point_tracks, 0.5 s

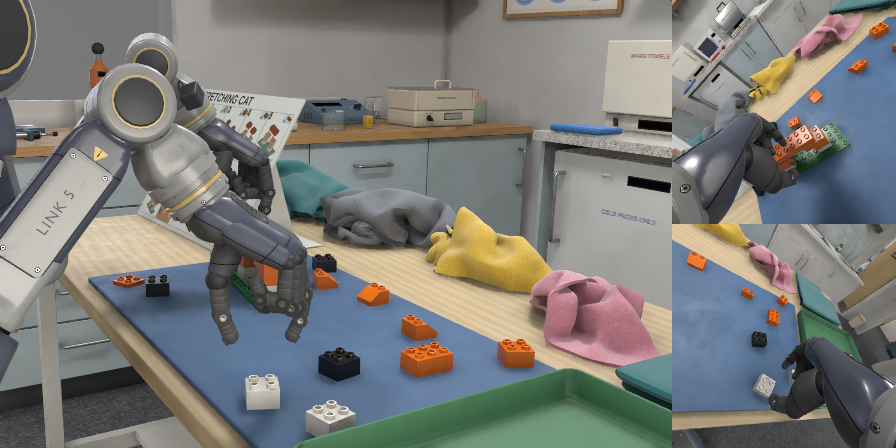R -70 100 720, -2 98 22, 99 -1 16, 27, tips 15 18 124, 15 76 125, 6 44 75, -10 40 66, -22 39 60. L -132 -12 1051, -2 98 22, -92 6 -40, 24, tips 15 -20 124, 15 -74 126, 7 -44 74, -10 -40 66, -22 -39 60. Base. Camera 338, 2 -98 -22
0: (261.3, 204.3, 0.694)
1: (235.8, 329.2, 0.716)
2: (285.7, 327.6, 0.724)
3: (0.015, 0.018, 0.124)
4: (0.015, 0.076, 0.125)
5: (0.006, 0.044, 0.075)
6: (-0.010, 0.040, 0.066)
7: (-0.022, 0.039, 0.060)
10: (239.8, 127.8, 1.025)
11: (224.5, 215.6, 1.043)
12: (255.3, 213.7, 1.060)
13: (0.015, -0.020, 0.124)
14: (0.015, -0.074, 0.126)
15: (0.007, -0.044, 0.074)
16: (-0.010, -0.040, 0.066)
17: (-0.022, -0.039, 0.060)
base: (0.000, 0.000, 0.000)

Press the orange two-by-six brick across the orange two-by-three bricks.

0: (261.4, 204.4, 0.694)
1: (235.6, 329.3, 0.716)
2: (286.0, 327.6, 0.724)
3: (0.015, 0.017, 0.124)
6: (-0.011, 0.040, 0.066)
7: (-0.021, 0.038, 0.060)
10: (240.0, 131.8, 1.027)
11: (224.4, 219.5, 1.044)
12: (255.5, 217.6, 1.061)
15: (0.007, -0.044, 0.073)
17: (-0.021, -0.039, 0.059)
